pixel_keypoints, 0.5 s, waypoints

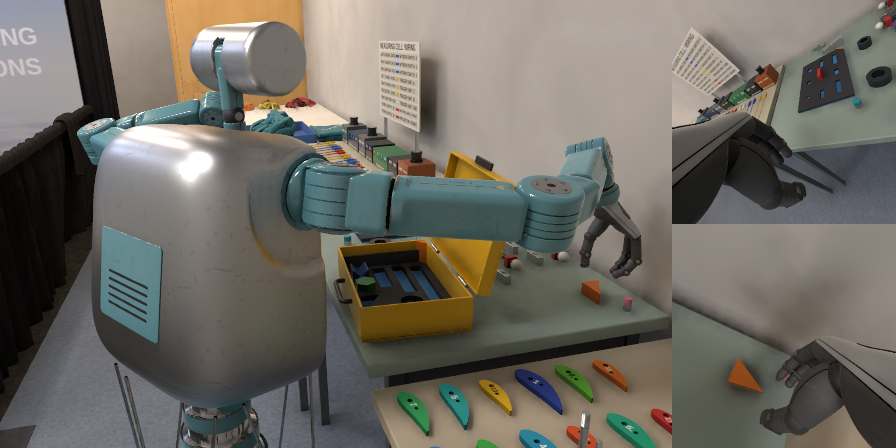R 517 80 1103, -23 91 36, 96 26 -5, 43, tips 15 18 125, 22 76 126, 4 75 125. L -202 -114 1477, 5 94 33, -66 27 -70, 36, tips 15 -21 124, 21 -72 125, 4 -72 125. Base. Camera 1347, -5 -94 -33

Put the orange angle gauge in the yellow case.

R787476499748554499777566499t500500500i500499500m500500500 L418365499413437497431429501t500500500m500500500 B533520502
